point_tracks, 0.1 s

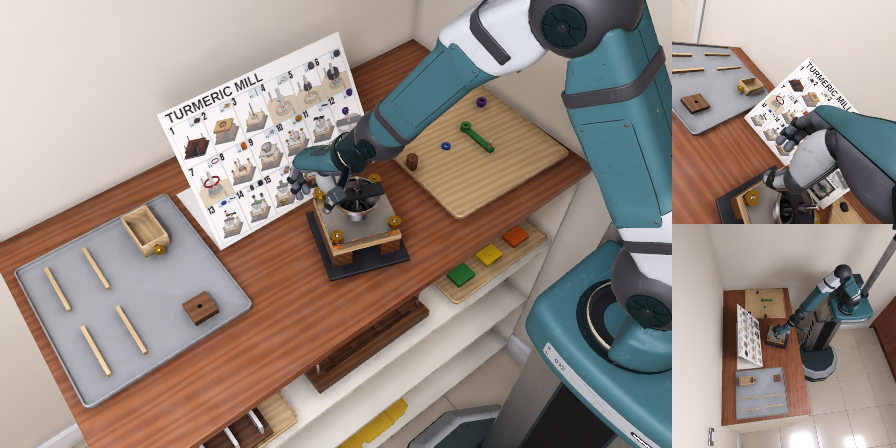R -37 -44 1071, -2 64 77, -76 -51 40, 40, tips 15 19 124, 24 74 125, 6 75 126. Base. Camera 1029, -1 -62 -78
0: (313.5, 147.3, 0.979)
1: (326.8, 206.6, 1.059)
2: (301.0, 189.4, 1.083)
3: (0.015, 0.019, 0.124)
4: (0.024, 0.074, 0.125)
5: (0.006, 0.075, 0.126)
base: (0.000, 0.000, 0.000)

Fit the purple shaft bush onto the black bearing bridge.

0: (312.4, 148.0, 0.978)
1: (325.9, 207.1, 1.059)
2: (300.3, 190.0, 1.083)
base: (0.001, 0.000, -0.026)
